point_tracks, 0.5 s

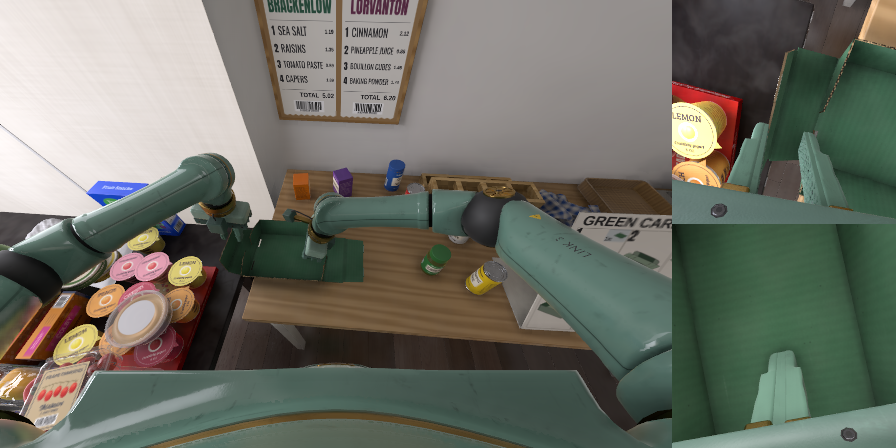R -85 85 645, -37 52 77, 6 -81 58, 0. L -270 29 582, -16 57 81, 99 14 10, 28. Base. Head 0 54. Camera 589, 0 -58 -81
0: (318.8, 232.0, 0.553)
1: (305.0, 255.5, 0.639)
2: (306.0, 249.4, 0.651)
10: (219.3, 205.1, 0.485)
11: (240.6, 235.4, 0.584)
12: (221.4, 232.9, 0.579)
base: (0.000, 0.000, 0.000)
head: (-0.001, 0.948)

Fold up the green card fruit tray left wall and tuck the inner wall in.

0: (319.0, 233.8, 0.559)
1: (305.6, 257.1, 0.646)
2: (306.6, 251.0, 0.657)
10: (216.4, 199.6, 0.474)
11: (239.7, 231.8, 0.573)
12: (220.3, 229.5, 0.569)
